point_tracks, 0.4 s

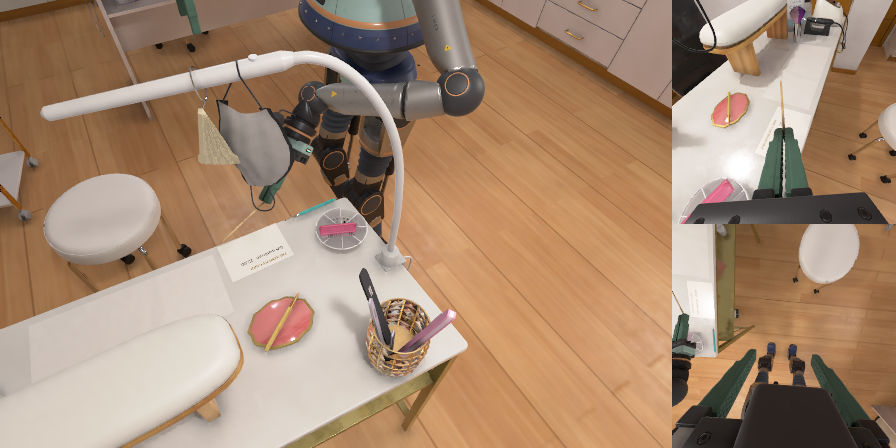R -311 -435 871, 0 61 79, -49 -69 53, 80. L -148 -58 879, -46 88 14, -80 -48 36, 3. Camera 793, 0 -61 -79
0: (169.9, -46.7, 0.776)
1: (195.3, 27.7, 0.844)
2: (181.3, 7.4, 0.897)
10: (290.5, 144.8, 0.862)
11: (261.8, 193.4, 0.883)
12: (269.6, 198.1, 0.875)

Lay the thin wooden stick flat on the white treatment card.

0: (169.8, -46.6, 0.776)
1: (195.3, 27.8, 0.844)
2: (181.2, 7.6, 0.897)
10: (292.7, 165.9, 0.909)
11: (265.8, 211.7, 0.929)
12: (272.4, 215.9, 0.922)
